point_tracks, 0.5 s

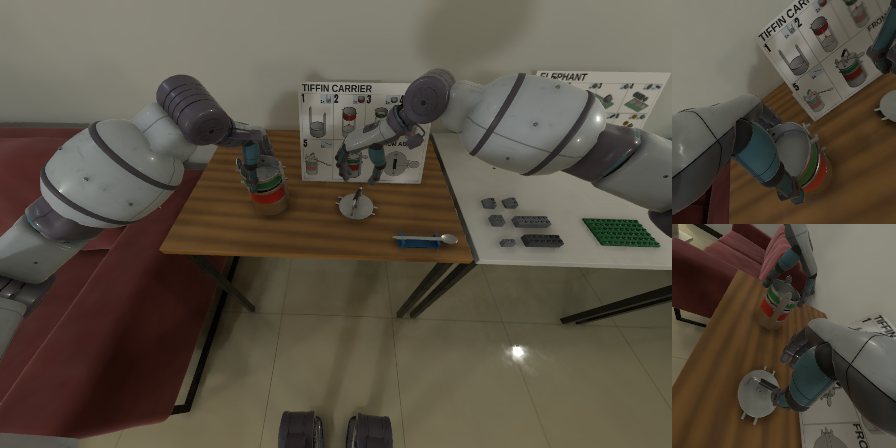R 65 -133 623, 0 59 81, -93 -30 22, 51, tips 21 23 153, 30 94 154, 6 94 154. L -209 -152 628, -2 59 81, -12 80 -58, 108, tips 21 8 153, 29 -123 155, 5 -117 155. Base. Head 3 54. Camera 560, 0 -59 -81
0: (362.6, 136.3, 0.526)
1: (370.6, 178.5, 0.615)
2: (346.4, 172.1, 0.630)
3: (0.021, 0.023, 0.153)
4: (0.030, 0.094, 0.154)
5: (0.006, 0.094, 0.154)
10: (247.6, 129.3, 0.531)
11: (252.7, 184.9, 0.591)
12: (267.1, 154.6, 0.666)
13: (0.021, 0.008, 0.153)
14: (0.029, -0.123, 0.155)
15: (0.005, -0.117, 0.155)
base: (0.000, 0.000, 0.000)
head: (0.051, 0.942)

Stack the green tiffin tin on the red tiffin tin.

0: (362.6, 136.3, 0.526)
1: (370.7, 178.5, 0.615)
2: (346.3, 172.1, 0.630)
3: (0.022, 0.022, 0.153)
10: (248.8, 133.7, 0.540)
11: (254.7, 186.1, 0.605)
12: (267.1, 159.3, 0.671)
13: (0.020, -0.008, 0.156)
14: (0.029, -0.114, 0.157)
15: (0.006, -0.108, 0.155)
